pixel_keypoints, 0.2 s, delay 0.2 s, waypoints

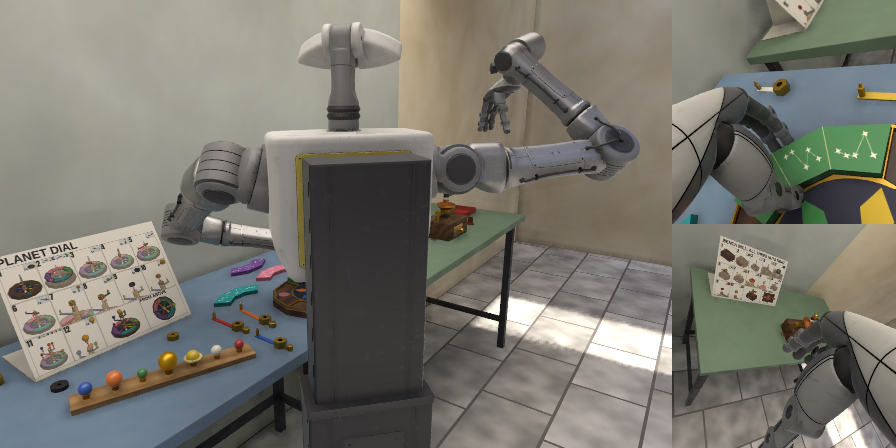R 458 -280 1373, 1 97 26, -20 -25 95, 104, tips 9 -10 133, 25 112 135, 7 113 135, -11 113 131. L -89 168 1576, 10 96 27, 16 26 -95, 45, tips 13 -19 134, 26 -79 135, 7 -80 135, -11 -47 60. Base. Camera 611, -1 -97 -26

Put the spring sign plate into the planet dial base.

R658292499666358500645354500 L468523500474579497472568503t500503500i500496500m500496500r500500500 B500500500
